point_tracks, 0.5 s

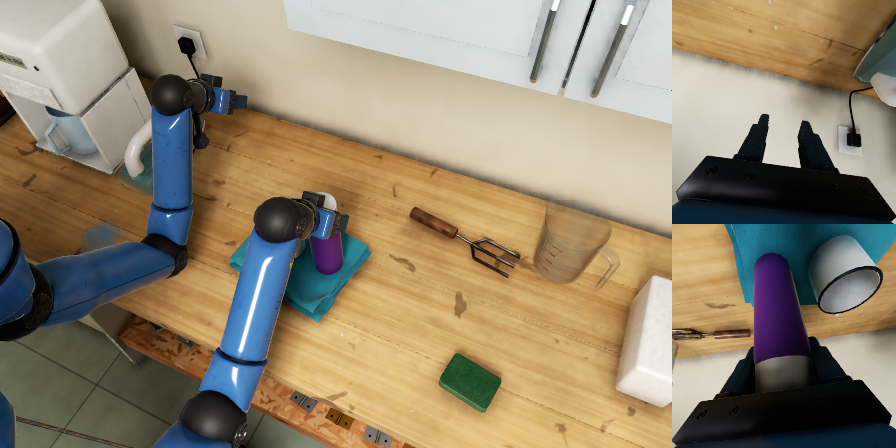R -20 -14 1044, 30 -4 95, -92 -28 27, 64. L -230 -274 1192, 31 -18 93, -93 -26 26, 42. Camera 1001, -6 -58 -81
0: (302.4, 217.8, 0.930)
1: (344.7, 221.7, 1.032)
2: (304.9, 209.6, 1.056)
10: (201.4, 96.6, 1.080)
11: (218.5, 95.8, 1.200)
12: (243.2, 101.4, 1.184)

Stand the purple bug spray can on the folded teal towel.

0: (303.0, 221.3, 0.937)
1: (342.5, 224.1, 1.041)
2: (307.7, 213.5, 1.061)
10: (201.3, 96.6, 1.080)
11: (218.4, 95.8, 1.200)
12: (243.1, 101.4, 1.184)
